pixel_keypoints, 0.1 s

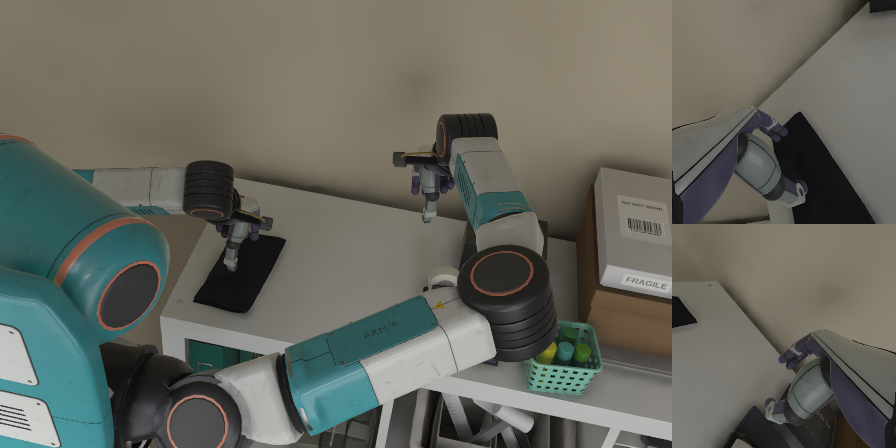R 141 -37 1363, -8 77 64, -6 -64 76, 54, tips 15 13 122, 24 82 123, 6 82 123, -9 32 78, -18 32 71. L -158 39 1421, -9 77 63, -26 60 -76, 70, tips 15 -5 122, 24 -90 122, 6 -91 123, -8 -32 78, -18 -32 70. Camera 1004, 8 -76 -64

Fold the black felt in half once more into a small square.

R598372500t500500500i500500500m500500500r500500499l500500500 L407452502396563501415510504t500500500i500500500m500500499r500500499l500499501
